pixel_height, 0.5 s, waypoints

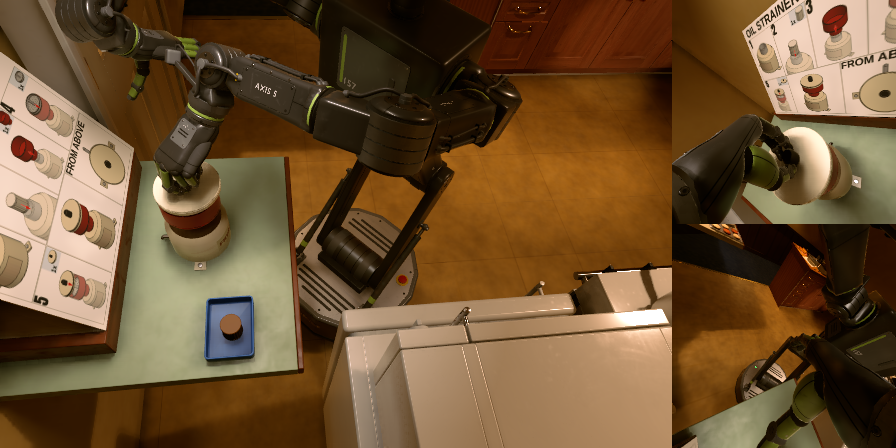R -285 648 724, 1 100 1, 65 -1 76, 96, tips 15 -32 110, 21 125 111, 4 126 112, -12 126 109, -30 121 87. L -214 672 495, 0 100 -1, 64 1 76, 13, tips 15 -31 124, 24 -62 126, 5 -56 124, -10 -43 56, -22 -42 51. Base. Camera 879, 7 85 53, 100 -8 0

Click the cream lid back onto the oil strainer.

R166079231t500501501i500500500m499499499r500500500l500500500 L186179205495500507487t503481494i498515495m501503499r499500500l501501501 B500500500
